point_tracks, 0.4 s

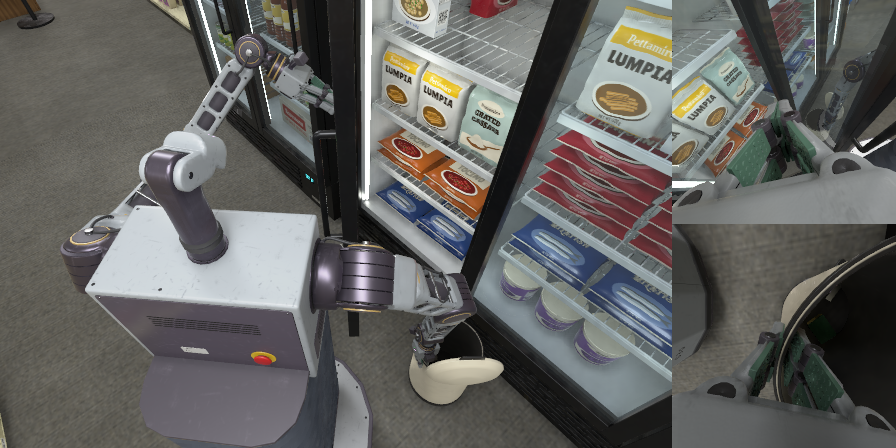R 325 514 1490, 4 65 76, 97 -21 12, 11. L -8 -310 1009, 84 45 30, -18 76 -63, 0. Camera 1805, -5 -64 -76
0: (424.8, 345.4, 1.398)
1: (416.8, 359.3, 1.488)
2: (424.6, 357.2, 1.491)
10: (291.3, 75.8, 0.973)
11: (331.3, 104.4, 1.002)
12: (332.8, 100.0, 1.015)

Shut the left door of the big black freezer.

0: (425.8, 345.6, 1.395)
1: (419.2, 359.2, 1.486)
2: (424.2, 358.0, 1.488)
10: (325.7, 78.8, 0.970)
11: (367.4, 101.8, 1.004)
12: (367.2, 97.4, 1.017)
